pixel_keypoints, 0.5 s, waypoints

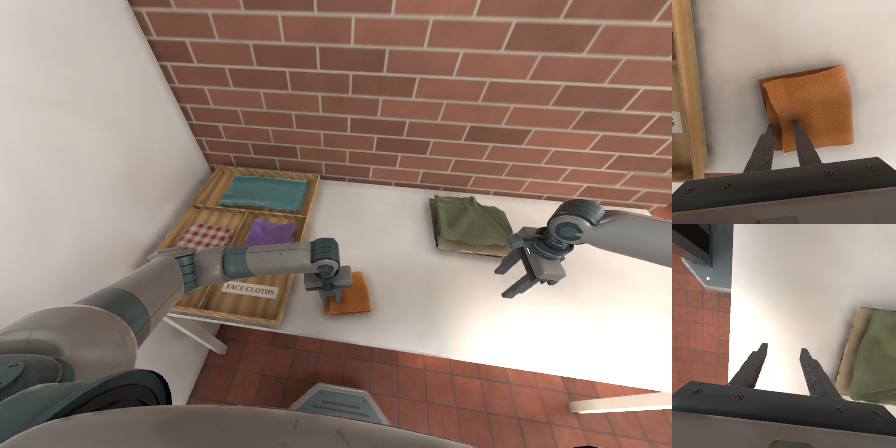R 465 161 669, 0 64 77, 14 -76 63, 60. L -15 241 783, 5 64 77, 100 -8 0, 31. Base. Head 8 50. Camera 1578, 0 -64 -77

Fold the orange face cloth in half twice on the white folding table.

R693551501 L493585505501610504489611504 B500500500
